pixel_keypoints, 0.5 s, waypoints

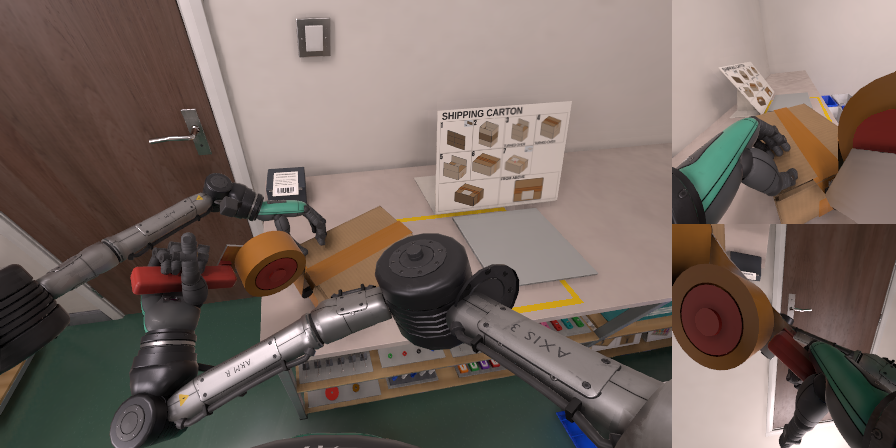R -187 11 396, 29 -96 -2, -54 -18 82, 40, tips -12 -14 116, 21 41 65, 6 40 65, -10 35 62, -20 33 61. L -53 45 614, 47 82 33, -83 54 -13, 28, tips 16 -26 124, 21 -68 125, 4 -68 126, -12 -69 122, -28 -71 109. Base. Head 0 45. Camera 1430, 0 -69 -72

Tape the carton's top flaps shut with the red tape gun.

R352630518374518508368506517t500501501i501503496m500502496r499502494l501502497 L446466509465543509485523510t491507500i500500500m500500500r499499501l500500500 B500500500
